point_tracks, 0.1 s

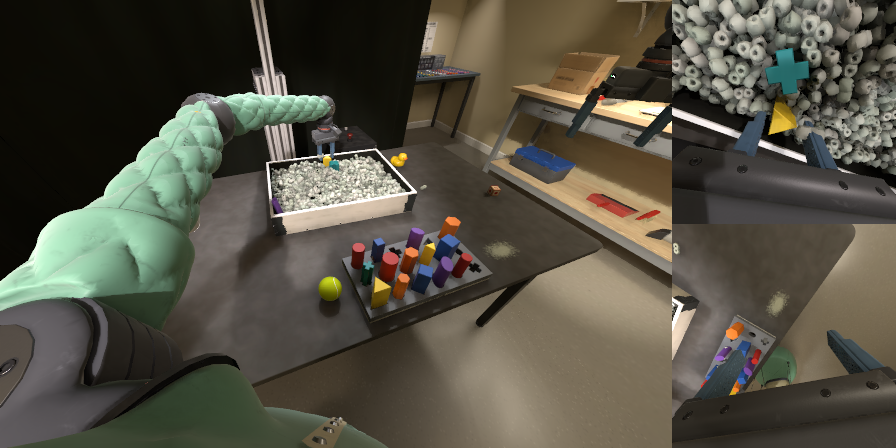R 593 -195 492, 0 74 68, 91 28 -30, 110. L -46 -317 1048, 1 74 68, -90 31 -32, 48. Base. Head 24 42. Camera 593, 0 -73 -68
0: (658.3, 68.7, 0.411)
1: (568.7, 130.0, 0.512)
2: (644.6, 139.2, 0.472)
10: (324.2, 129.1, 0.966)
11: (318.6, 156.8, 1.037)
12: (331.8, 153.8, 1.059)
base: (0.000, 0.000, 0.000)
head: (0.423, 0.736)

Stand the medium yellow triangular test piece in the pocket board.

0: (658.7, 68.6, 0.410)
1: (568.9, 130.0, 0.511)
2: (644.8, 139.2, 0.472)
10: (324.3, 129.8, 0.968)
11: (318.6, 157.4, 1.039)
12: (331.9, 154.3, 1.061)
